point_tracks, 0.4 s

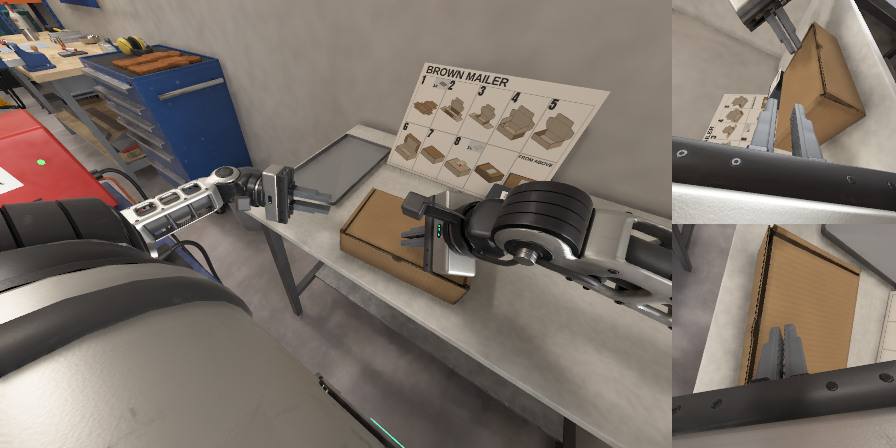R 133 28 408, -27 14 95, 11 -98 17, 4. L -23 -41 459, 98 20 -7, -12 79 60, 17. Base. Head 36 48. Camera 1285, 0 -67 -74
0: (461.2, 231.4, 0.294)
1: (407.8, 244.7, 0.406)
2: (408.5, 231.7, 0.410)
10: (267.7, 191.7, 0.468)
11: (322.9, 210.2, 0.470)
12: (324.5, 195.1, 0.448)
base: (0.000, 0.000, 0.000)
head: (0.628, 0.837)

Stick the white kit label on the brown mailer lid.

0: (504.2, 227.2, 0.267)
1: (429.1, 248.1, 0.376)
2: (433.6, 219.5, 0.385)
10: (267.7, 191.7, 0.467)
11: (323.0, 210.2, 0.470)
12: (324.5, 195.1, 0.448)
head: (0.631, 0.836)
